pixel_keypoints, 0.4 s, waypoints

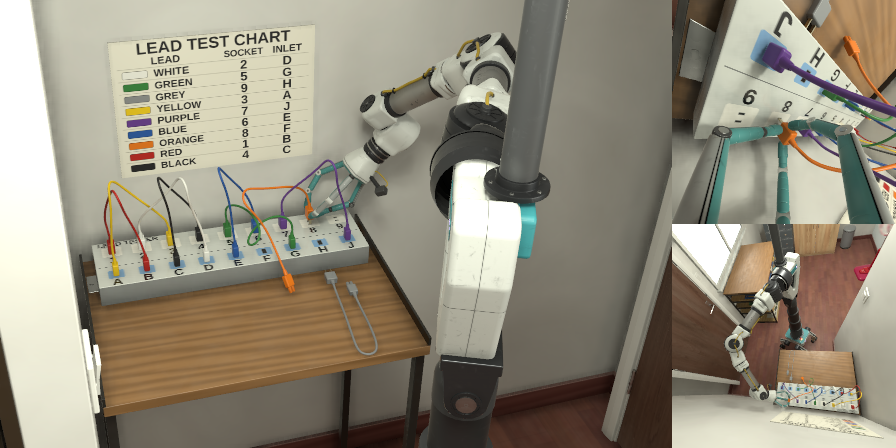R -56 -27 2229, -68 64 35, -70 -43 -57, 16, tips 0 -9 196, 15 5 197, -18 8 198. Base. Camera 2116, 3 -83 -56

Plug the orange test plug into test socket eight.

R510431500479484498472478502t500503499i476495491m525492490 B500501500
